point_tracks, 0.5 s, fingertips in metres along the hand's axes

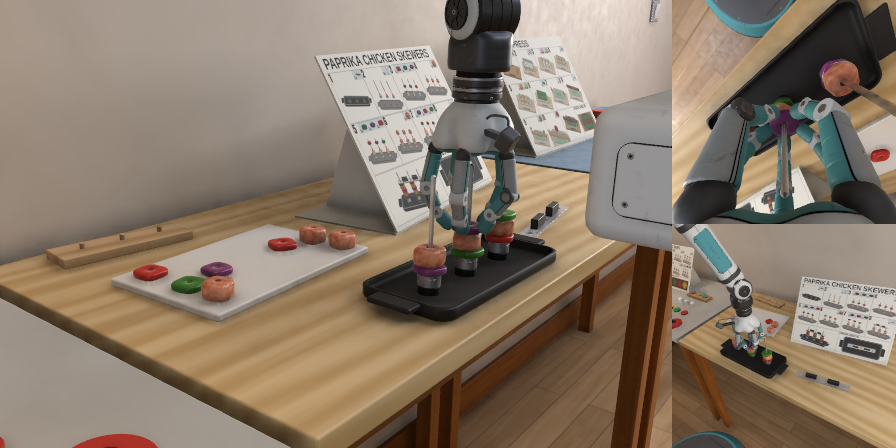R 169 -7 910, -1 96 29, -73 -20 66, 31, tips 0 -22 147, 24 -7 147, 14 21 147, -14 19 146, -22 -7 147. Base. Camera 334, 0 -96 -29
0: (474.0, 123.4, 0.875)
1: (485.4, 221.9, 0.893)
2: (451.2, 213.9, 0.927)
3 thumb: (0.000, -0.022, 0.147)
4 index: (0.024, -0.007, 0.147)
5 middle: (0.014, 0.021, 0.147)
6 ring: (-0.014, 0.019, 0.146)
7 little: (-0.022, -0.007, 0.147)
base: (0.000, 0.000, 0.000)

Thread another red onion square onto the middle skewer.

0: (474.2, 123.1, 0.875)
1: (488.5, 222.3, 0.890)
2: (448.6, 213.0, 0.929)
3 thumb: (0.000, -0.028, 0.147)
4 index: (0.029, -0.008, 0.147)
5 middle: (0.017, 0.025, 0.147)
6 ring: (-0.017, 0.023, 0.147)
7 little: (-0.028, -0.008, 0.147)
